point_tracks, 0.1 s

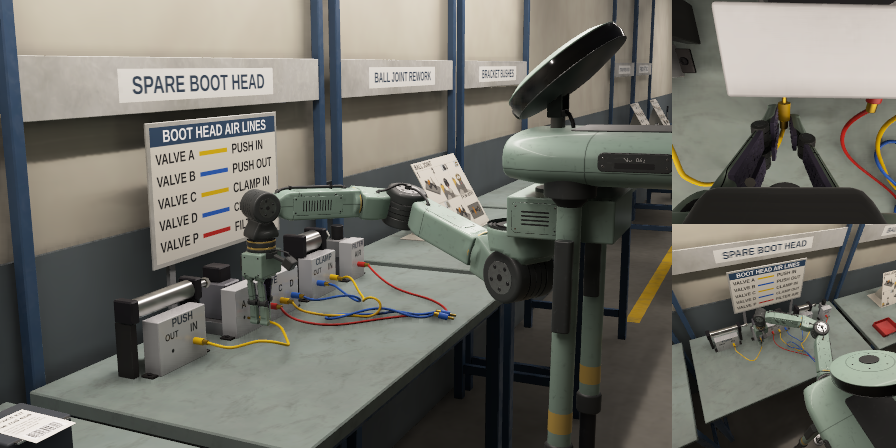R -162 202 1838, 1 98 19, 46 -17 87, 13. Base. Camera 576, -2 -98 -18
0: (260.8, 261.5, 1.816)
1: (258.0, 316.3, 1.824)
2: (266.0, 312.3, 1.853)
base: (0.000, 0.000, 0.000)

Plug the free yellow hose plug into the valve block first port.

0: (257.9, 261.1, 1.820)
1: (256.8, 315.0, 1.834)
2: (261.7, 312.6, 1.851)
